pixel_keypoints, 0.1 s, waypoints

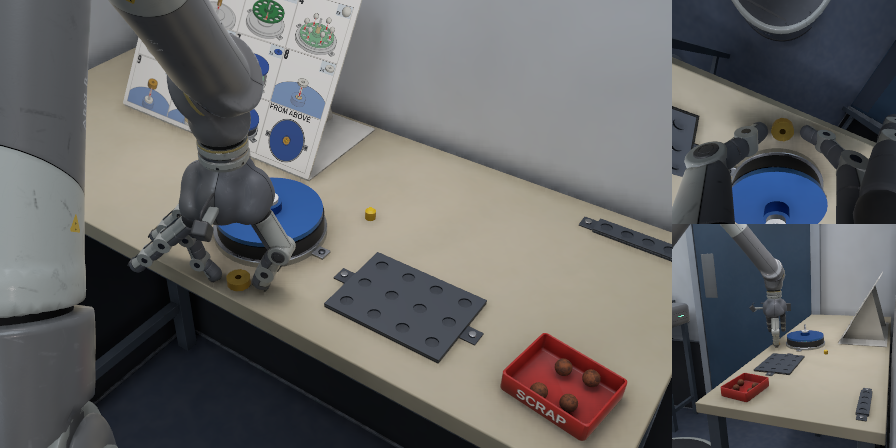R -130 62 1023, 0 79 62, -97 -15 20, 43, tips 0 -34 176, 30 125 157, 0 32 178, -30 125 157. Camera 701, 0 -79 -61

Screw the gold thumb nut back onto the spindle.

R392459500421574501380564500t500505500i500500500m500495500r500499500
